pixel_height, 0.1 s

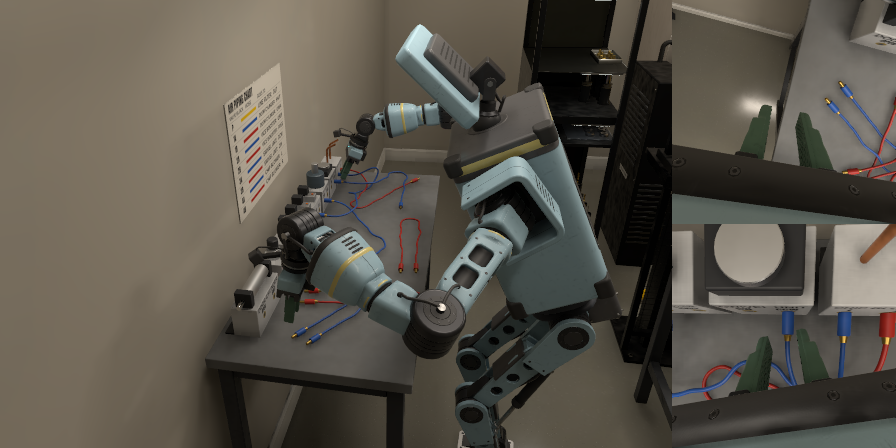R -4 841 1926, -42 91 0, -2 -1 100, 28. L -123 729 948, -16 99 4, 21 0 98, 28. Base. Camera 916, -2 48 88, 100 4 0

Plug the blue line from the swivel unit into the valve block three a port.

R352171089500469500500 L291310187 B500500500
